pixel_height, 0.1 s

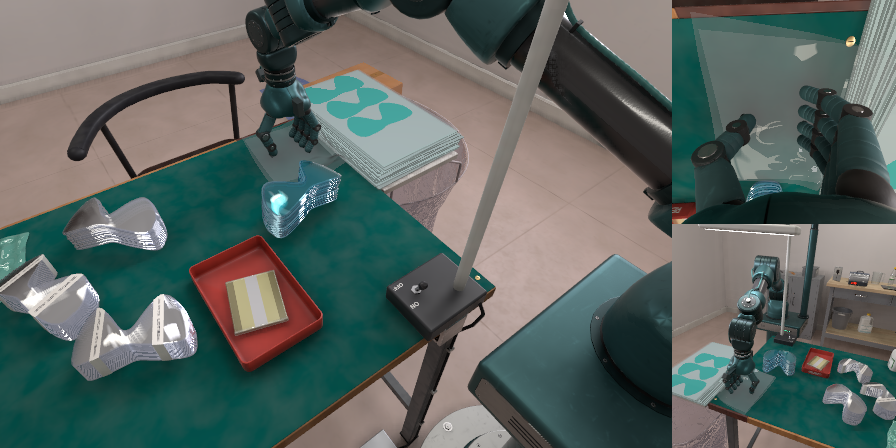R -105 538 773, 3 100 3, 82 -4 56, 49, tips 0 -43 145, 35 25 147, 12 24 147, -12 24 147, -35 25 147. Camera 559, 0 72 70, 100 1 0

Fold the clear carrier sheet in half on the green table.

R289142018500500500497t500489500i500484495m500484495r500484495l500484495
